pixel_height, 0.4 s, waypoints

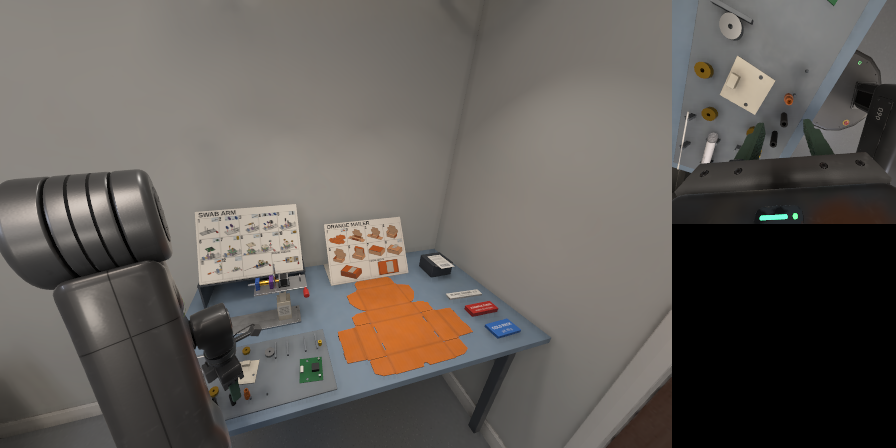R -280 636 376, 0 100 0, 70 0 -71, 54. Camera 707, 0 40 92, 100 0 0

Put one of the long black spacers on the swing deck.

R232392041500500500472
